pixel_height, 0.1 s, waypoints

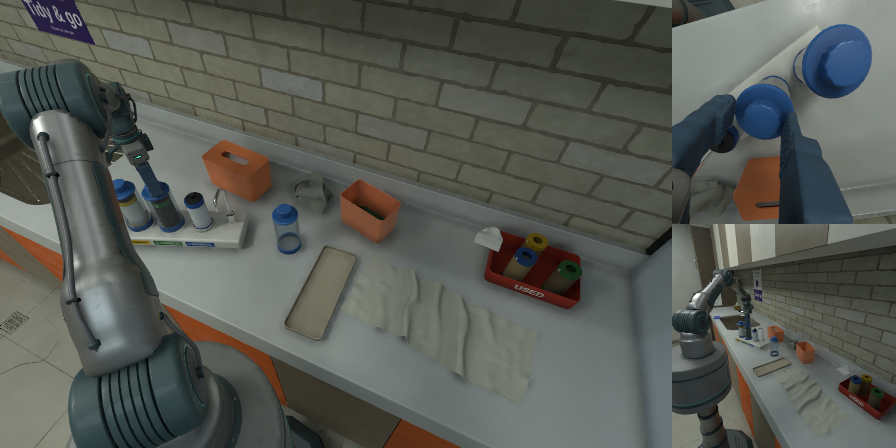R -521 695 750, 0 100 0, -59 0 81, 56. Base. Camera 901, 1 76 65, 100 -1 0

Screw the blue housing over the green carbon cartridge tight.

R145182205500442501500 B500500500
